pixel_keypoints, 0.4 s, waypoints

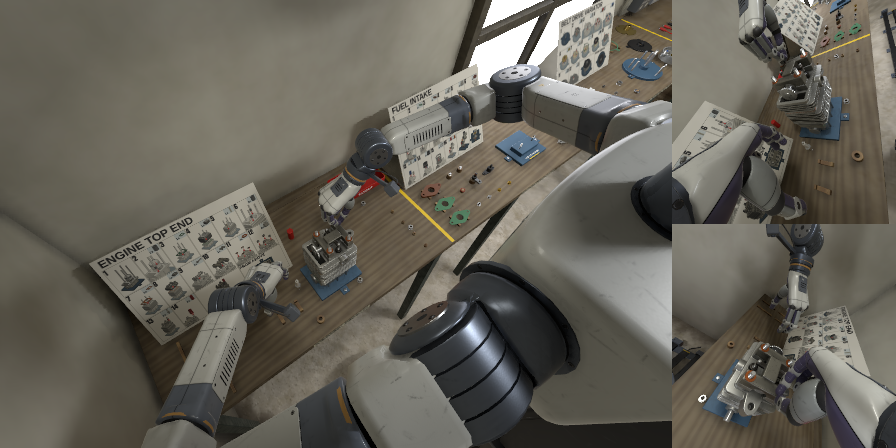R 5 -6 866, 1 54 84, -85 44 -28, 0, tips 12 36 123, 19 46 120, 6 44 71, -10 40 63, -21 39 56. L -148 171 817, 0 54 84, -22 82 -53, 81, tips 15 2 124, 24 -95 125, 6 -95 125, -10 -40 66, -22 -39 59. Base. Camera 950, 0 -54 -84

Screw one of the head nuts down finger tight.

R497451499505490500492494500t502492502i494532506m500500502r500500502l500500503 L431572502432633500446572504t500500500m500500500r500500499l500500499 B500500500
